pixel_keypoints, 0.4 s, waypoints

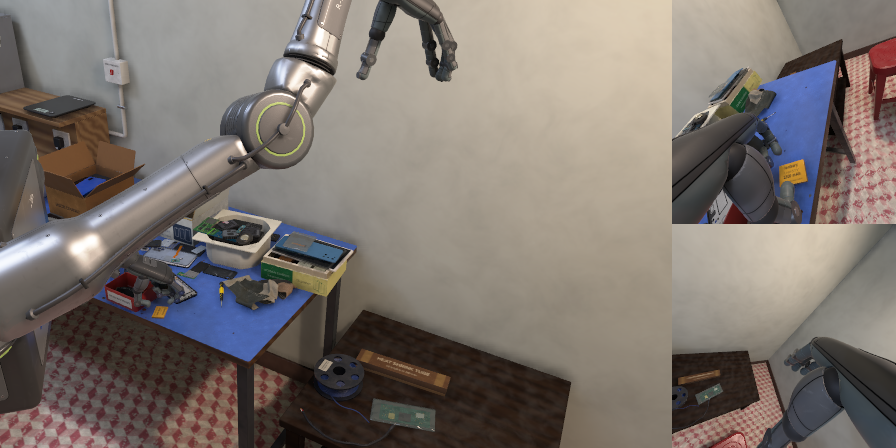R 110 -260 978, -7 88 48, 94 -10 32, 114, tips 18 -13 147, 25 124 148, 5 125 149, -15 125 145, -33 123 122. L -502 233 1646, -7 87 48, -96 8 -27, 27, tips 19 -25 128, 20 -87 130, 8 -52 89, -12 -48 78, -26 -46 71. Camera 1054, 7 -87 -48

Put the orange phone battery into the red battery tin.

R573158500527271500599269500 L320582508317635510331632508t500500500i499500500m500500500r500500500l500500500
